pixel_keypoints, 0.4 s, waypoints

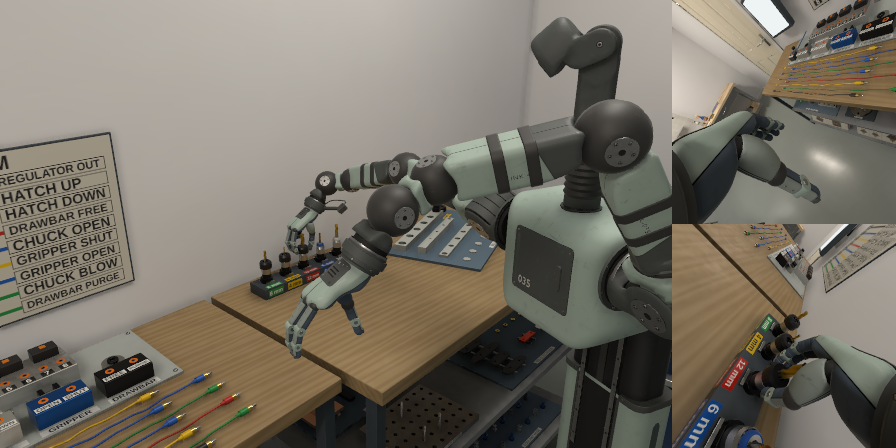R -98 71 1626, 2 94 34, -85 19 -50, 32, tips 13 15 105, 20 60 105, 5 60 105, -9 34 55. L -14 158 794, 3 94 35, 93 -15 34, 81, tips 13 10 103, 18 -89 104, 3 -89 105, -11 -90 102. Base. Camera 1579, -3 -94 -35

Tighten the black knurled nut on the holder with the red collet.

R464476499471534493460536505t503534488i498484495m500485494r500500497 L486550499522655499456679499 B500500500
